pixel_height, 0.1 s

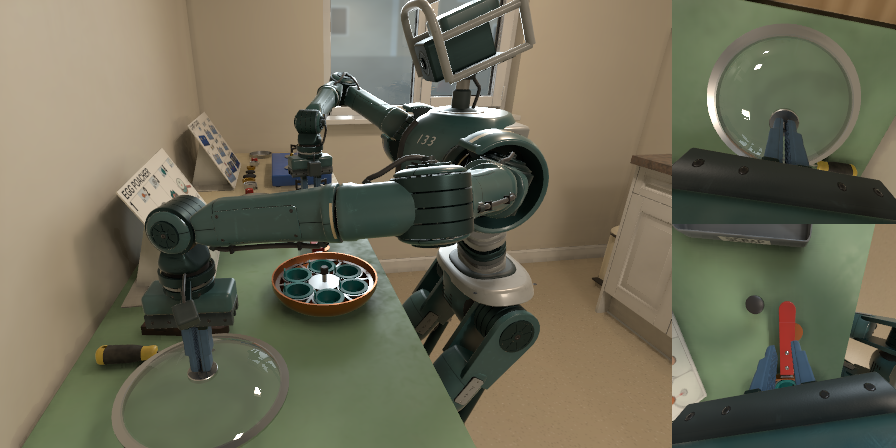R -68 367 1062, 0 100 0, 93 0 36, 21. L -191 400 460, 0 100 0, -100 0 -7, 5. Base. Camera 514, 0 38 92, 100 0 0

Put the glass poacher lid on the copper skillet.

R310198146 L221326138500519500495 B500500500
